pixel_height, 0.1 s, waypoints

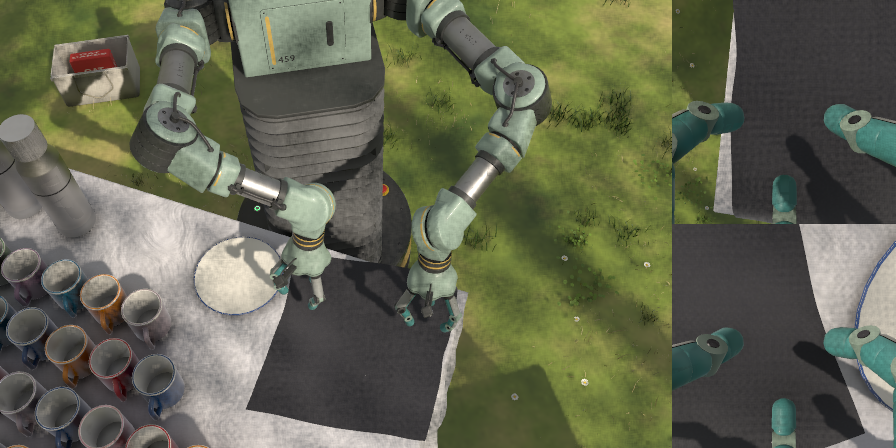R -126 1226 663, -14 97 -18, -49 9 87, 60, tips 0 -38 146, 33 19 147, -33 19 147. L 123 1227 601, -3 97 -23, -95 -9 -30, 60, tips 0 38 146, 33 -19 147, -33 -19 147. Camera 1278, -4 83 56, 100 5 0

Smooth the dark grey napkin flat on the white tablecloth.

R310280048491481502501t500500500i500500500m500500500 L423306047492519505499t500500500i501500500m500500500
